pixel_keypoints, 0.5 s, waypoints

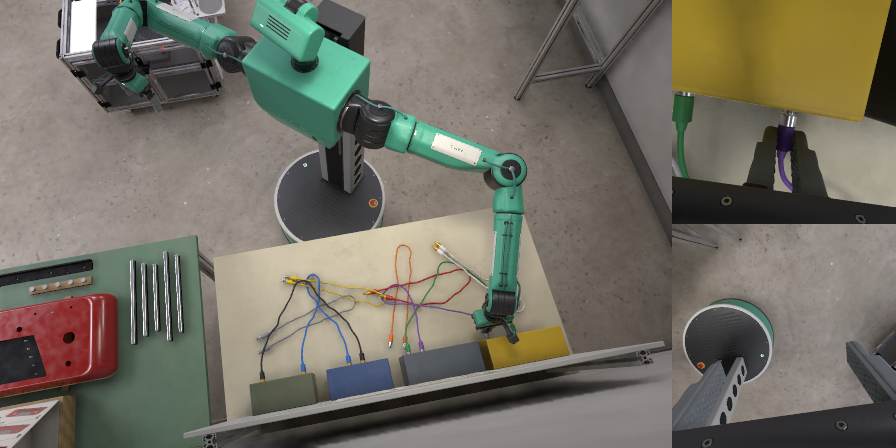R -609 -395 1411, 3 35 94, -85 -49 21, 110. L 484 337 1437, 7 56 83, -98 18 -4, 13. Base. Camera 1546, -3 -35 -94

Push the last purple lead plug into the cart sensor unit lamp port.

R291276501 L657638496646661497652659496 B500500500
